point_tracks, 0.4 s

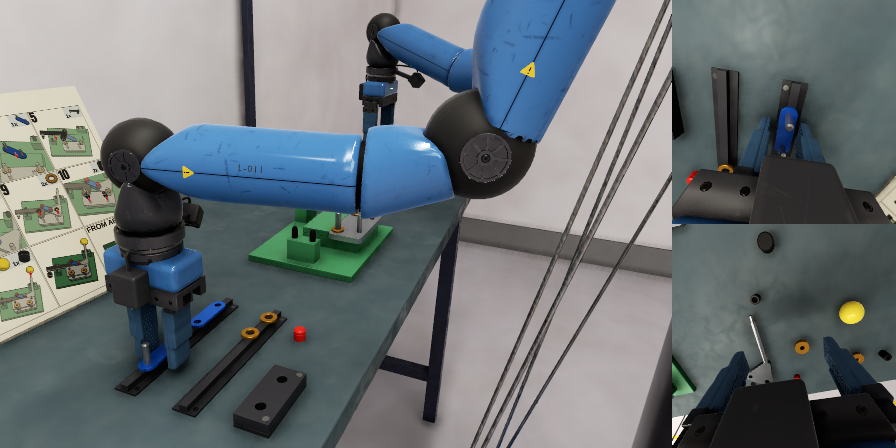R 96 -202 1202, -3 93 37, 42 -33 85, 94. L -197 141 597, -3 93 37, -92 -18 36, 34. Base. Camera 379, 3 -93 -37
0: (380.2, 80.7, 1.157)
1: (367.9, 139.6, 1.153)
2: (385.6, 130.3, 1.250)
10: (151.7, 251.6, 0.553)
11: (143.1, 341.4, 0.607)
12: (181.3, 353.9, 0.588)
base: (0.000, 0.000, 0.000)

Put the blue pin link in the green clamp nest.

10: (150.6, 251.2, 0.553)
11: (145.2, 342.1, 0.606)
12: (176.9, 352.4, 0.589)
